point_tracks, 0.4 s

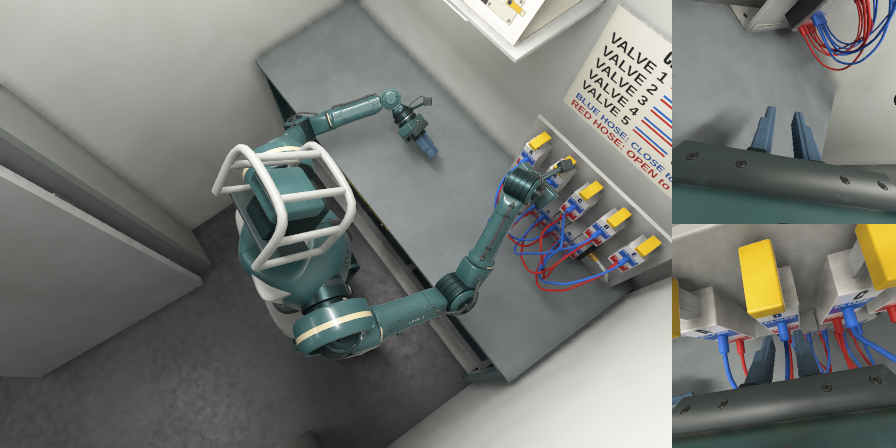R 522 -97 1147, 59 -6 81, 55 76 -35, 24. L 303 -226 1424, 64 77 8, -46 47 -75, 21. Base. Camera 1393, -12 -34 -93
0: (530.5, 184.4, 1.050)
1: (535.8, 178.3, 1.155)
2: (548.3, 191.1, 1.139)
10: (407.7, 120.9, 1.414)
11: (429.6, 153.3, 1.408)
12: (433.6, 148.7, 1.439)
base: (0.000, 0.000, 0.000)

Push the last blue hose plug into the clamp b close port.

0: (496.6, 208.6, 1.034)
1: (509.0, 189.9, 1.126)
2: (523.1, 201.9, 1.112)
10: (407.7, 120.9, 1.413)
11: (429.5, 153.3, 1.408)
12: (433.6, 148.7, 1.439)
